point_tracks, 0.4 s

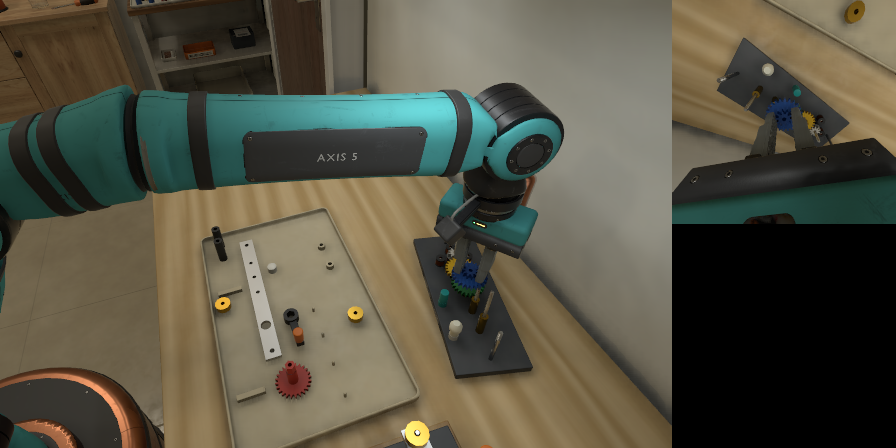R 194 64 615, 3 73 69, -82 -37 43, 22. Camera 1381, -4 -73 -69
0: (487.8, 204.1, 0.533)
1: (484.2, 273.4, 0.606)
2: (456.5, 261.4, 0.624)

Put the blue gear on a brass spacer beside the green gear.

0: (499.8, 216.1, 0.534)
1: (487.8, 280.7, 0.612)
2: (474.3, 274.9, 0.621)
